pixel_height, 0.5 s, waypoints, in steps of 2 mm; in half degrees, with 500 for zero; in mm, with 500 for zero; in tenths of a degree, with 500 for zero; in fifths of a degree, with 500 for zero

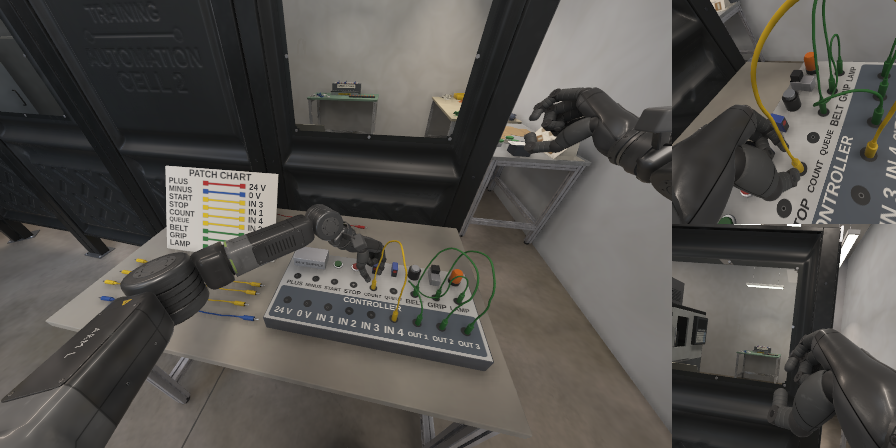R 354 115 439, -43 48 76, 28 -73 62, 12, tips 17 28 107, 17 67 108, 6 43 74, -10 40 66, -21 39 60. L 101 481 402, 18 95 -24, -83 2 -56, 13, tips 15 -27 124, 15 -67 125, 6 -43 73, -10 -41 64, -21 -39 59. Base. Head 0 34. Camera 1383, 0 61 79, 100 0 0

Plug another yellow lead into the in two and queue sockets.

R525169614457486466499i500500500m500500500l500500500 L364241506500498499499t500500500i500500500m500500501r500500503l500500500 B500500500 E500500
